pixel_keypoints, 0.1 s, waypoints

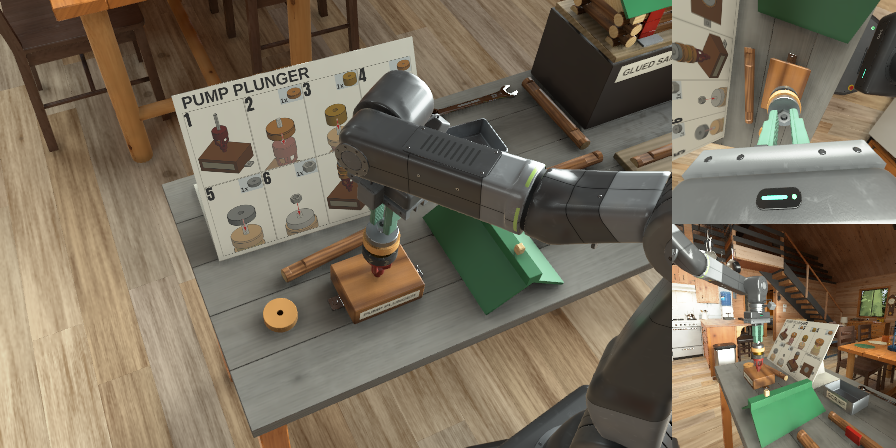R 71 -5 952, 0 60 80, 70 57 -42, 16. Base. Camera 952, 1 -60 -80

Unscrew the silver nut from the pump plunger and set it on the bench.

R552415499540492493553497505 B500500500
